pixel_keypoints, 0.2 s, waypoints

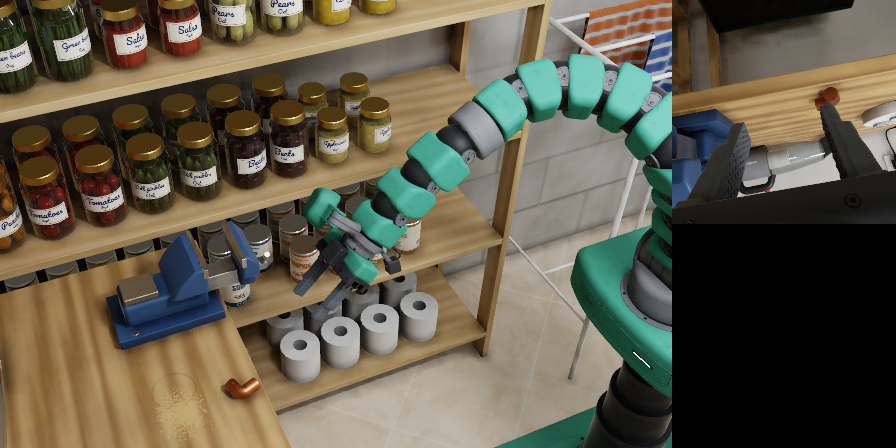R -43 132 1400, -64 75 17, 49 57 -67, 57. Camera 1101, 0 -75 -66

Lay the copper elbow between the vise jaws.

R506554478455614487479660484
